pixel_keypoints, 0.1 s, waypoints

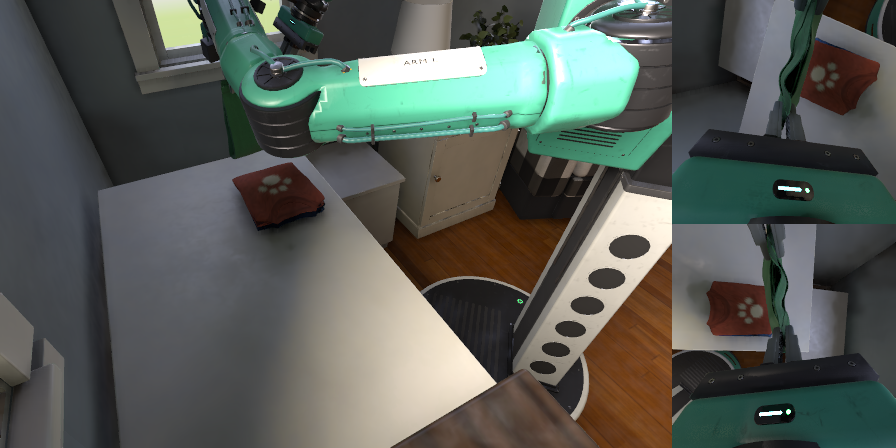R -131 -362 902, -49 72 50, -62 -69 38, 6. L -229 -307 851, -8 54 84, 62 69 -38, 7. Base. Camera 628, 0 -74 -67

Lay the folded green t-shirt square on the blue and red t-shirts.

R465201503445278505440271502 L384221508396301509392293506 B500500500
